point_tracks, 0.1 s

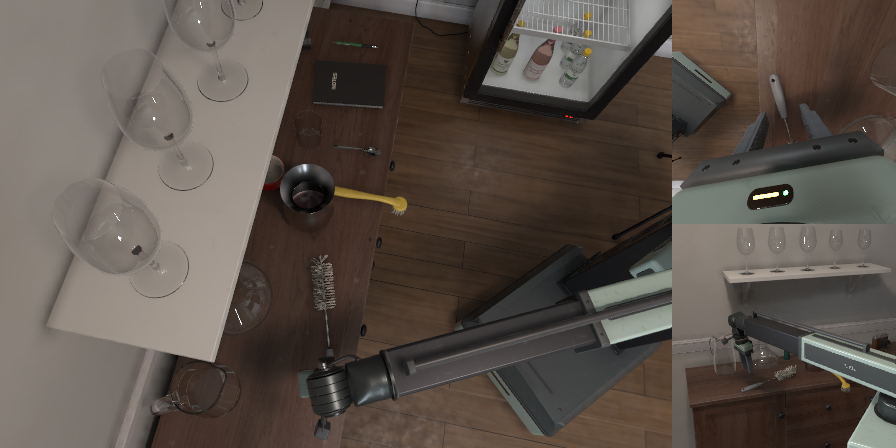R -18 324 1059, -3 19 98, -100 9 -4, 55. Camera 1222, 1 -36 -93
0: (327.3, 379.9, 0.941)
1: (343.9, 371.4, 1.060)
2: (309.3, 374.9, 1.057)

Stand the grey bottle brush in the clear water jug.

0: (327.3, 380.1, 0.945)
1: (343.9, 371.6, 1.065)
2: (309.3, 375.1, 1.061)
